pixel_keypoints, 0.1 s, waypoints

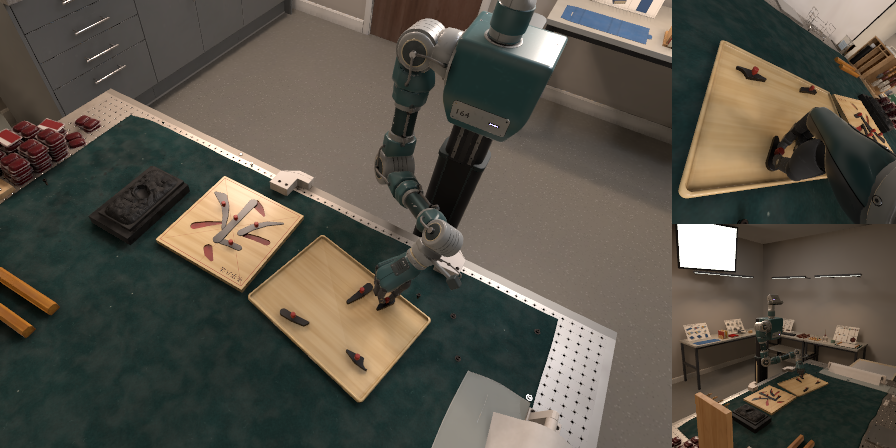R 130 188 1111, -11 63 77, -93 21 -31, 0, tips 15 36 124, 16 59 126, 7 44 70, -10 40 62, -21 39 56. Base. Camera 1811, 7 -62 -78

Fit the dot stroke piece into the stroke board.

R560571499552608498548610500t500505499i500495499m500500499r500501499l500501499 B500500500
